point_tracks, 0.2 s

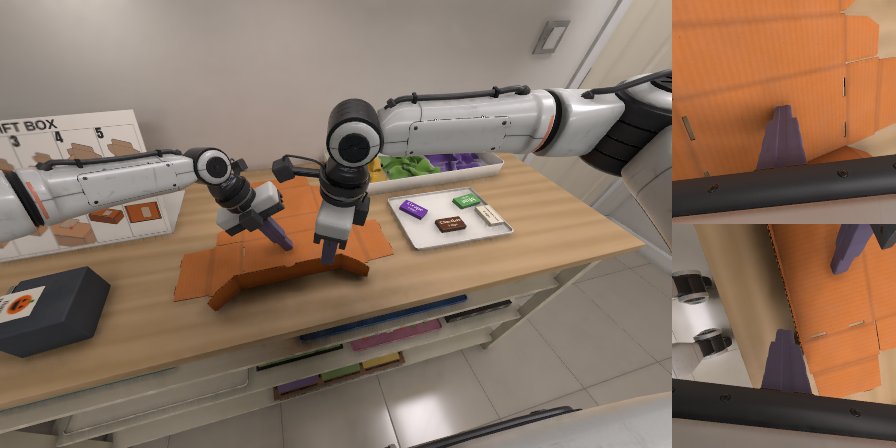R -16 65 478, -14 66 74, 17 -72 68, 0. L -121 50 602, 38 57 73, 89 -45 -11, 0. Base. Camera 1326, 0 -71 -71
0: (335.7, 213.7, 0.390)
1: (326.0, 260.2, 0.471)
2: (328.0, 251.9, 0.485)
10: (256.0, 214.2, 0.515)
11: (289.5, 241.5, 0.601)
12: (282.4, 245.0, 0.604)
base: (0.000, 0.000, 0.000)

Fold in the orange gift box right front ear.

0: (351.1, 222.1, 0.391)
1: (336.4, 264.9, 0.475)
2: (342.3, 258.1, 0.487)
10: (260.1, 221.8, 0.530)
11: (292.1, 248.0, 0.615)
12: (285.1, 251.4, 0.617)
